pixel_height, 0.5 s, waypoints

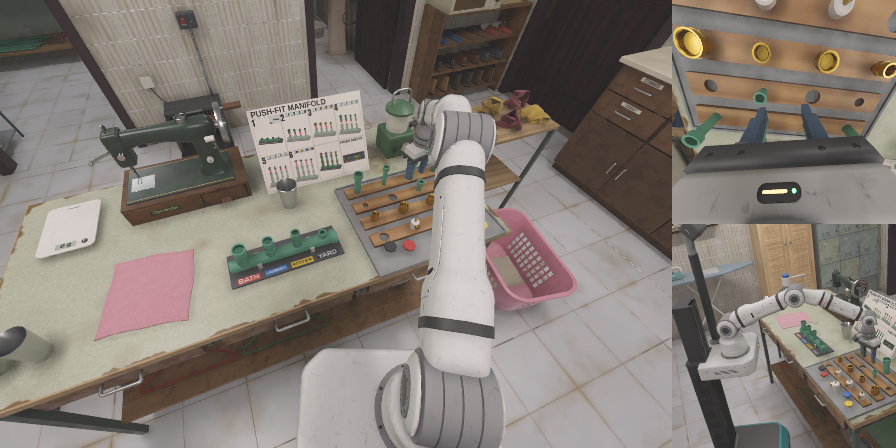R 273 680 764, -1 100 -1, -84 -1 -54, 49. Camera 805, 0 78 62, 100 0 0

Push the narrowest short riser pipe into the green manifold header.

R422173097500500500500
